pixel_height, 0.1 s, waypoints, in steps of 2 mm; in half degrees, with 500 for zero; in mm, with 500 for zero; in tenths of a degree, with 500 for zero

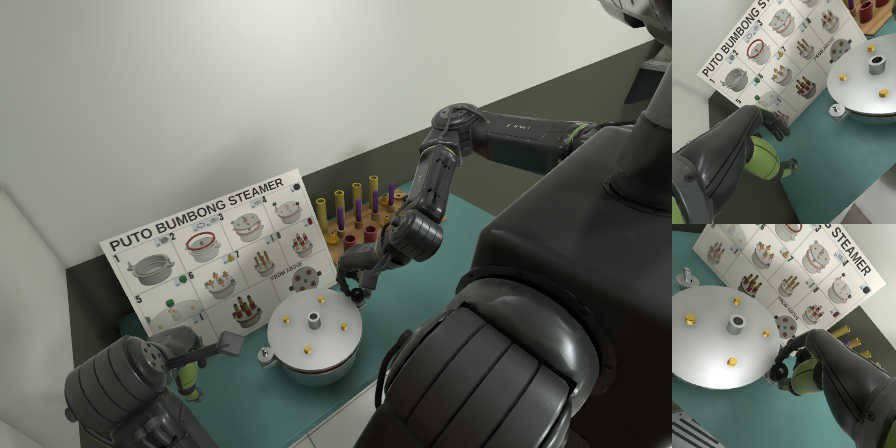R 14 541 457, 0 100 0, -77 -1 64, 7, tips 4 32 125, 25 64 125, 6 44 69, -10 41 62, -21 41 56. L -245 499 263, 0 100 0, 35 0 -94, 36, tips 15 -21 124, 24 -72 125, 7 -72 125, -10 -40 66, -21 -39 60. Base. Camera 1470, -4 62 78, 100 6 0

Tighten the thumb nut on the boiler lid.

R357291465500500500493t514509497i492492497m500500499r500500500l500500499 L196377485500500500499t500500500m500500500r500500500l500500500 B500501500
